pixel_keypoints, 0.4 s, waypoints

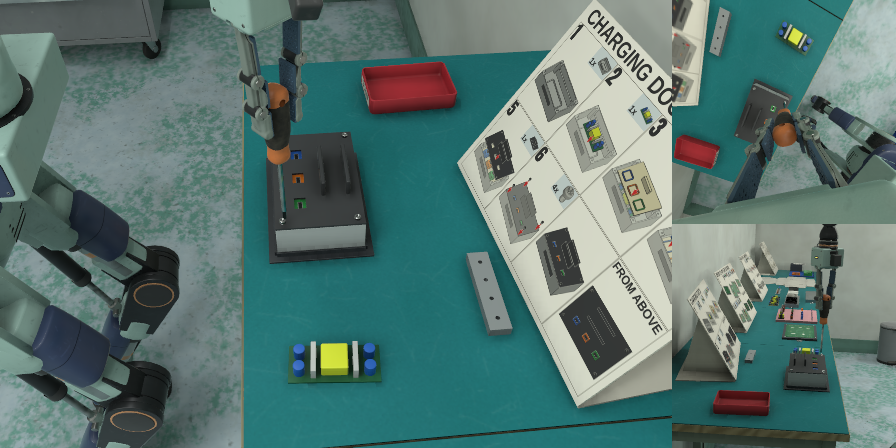R -66 -126 718, 0 68 73, -70 52 -48, 31. Base. Camera 687, 0 -68 -74

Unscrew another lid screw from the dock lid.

R428181499446331481428329518 B500500500
